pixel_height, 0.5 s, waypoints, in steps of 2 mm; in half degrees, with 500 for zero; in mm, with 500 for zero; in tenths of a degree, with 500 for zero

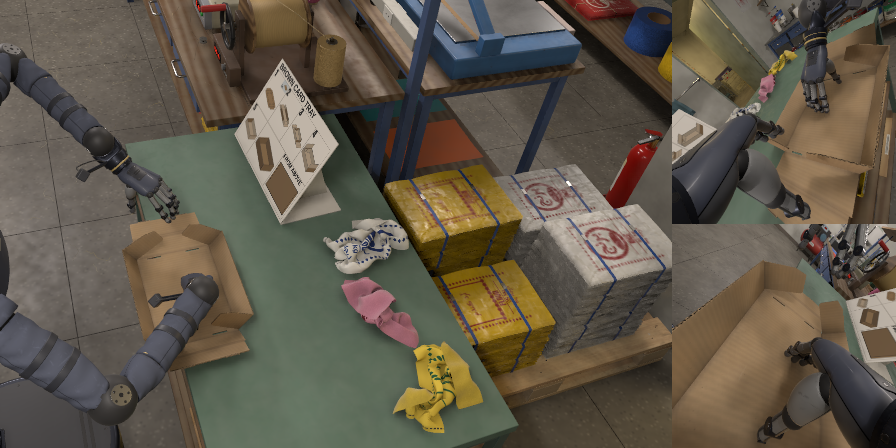R -207 1415 1050, 0 100 4, -29 -4 95, 96, tips 15 -12 123, 21 106 124, 4 105 125, -12 107 122, -28 105 102. L -337 1307 1256, 20 98 -8, -90 21 38, 96, tips 15 12 123, 21 -103 125, 4 -106 125, -13 -107 122, -28 -104 102. Base. Camera 2270, 8 72 69, 99 -11 0

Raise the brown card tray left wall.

R191311418498500502491t500517504i500500500m500488502r500499500l500500500 L144209477499535500500t500500500i500497499l500500500 B500500500
